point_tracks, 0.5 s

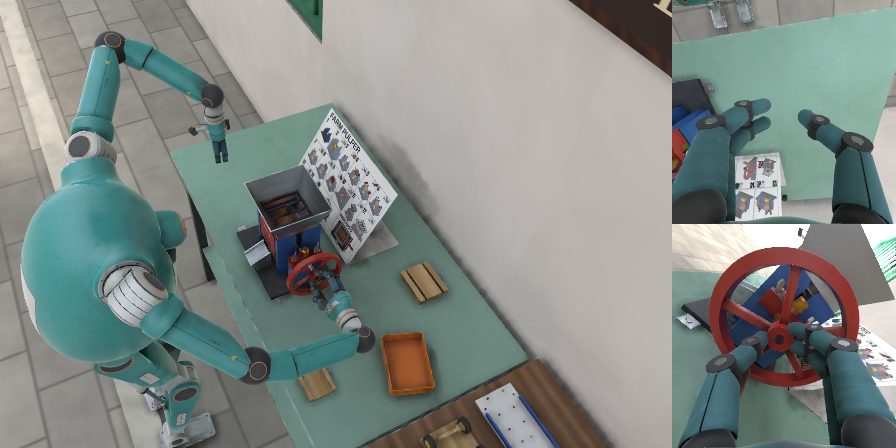R -49 156 1760, -50 -63 59, 54 -76 -36, 22, tips 0 -26 151, 12 13 148, -12 13 148. L -375 -226 1987, -4 64 77, -29 -75 60, 30, tips 0 24 145, 12 -22 146, -12 -23 146. Base. Camera 1581, 4 -63 -77
0: (339.2, 307.6, 1.690)
1: (314.1, 283.0, 1.768)
2: (321.8, 272.2, 1.753)
3: (0.000, -0.026, 0.151)
4: (0.012, 0.013, 0.148)
5: (-0.012, 0.013, 0.148)
10: (214.8, 124.6, 1.895)
11: (217.6, 147.7, 2.002)
12: (220.3, 158.1, 1.972)
13: (0.000, 0.024, 0.145)
14: (0.012, -0.022, 0.146)
15: (-0.012, -0.023, 0.146)
base: (0.000, 0.000, 0.000)

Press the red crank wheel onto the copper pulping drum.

0: (335.0, 300.6, 1.703)
1: (311.6, 274.6, 1.778)
2: (316.6, 267.6, 1.768)
3: (0.000, -0.005, 0.146)
4: (0.012, -0.001, 0.142)
5: (-0.012, 0.000, 0.144)
10: (214.7, 124.7, 1.895)
11: (217.5, 147.7, 2.002)
12: (220.2, 158.2, 1.972)
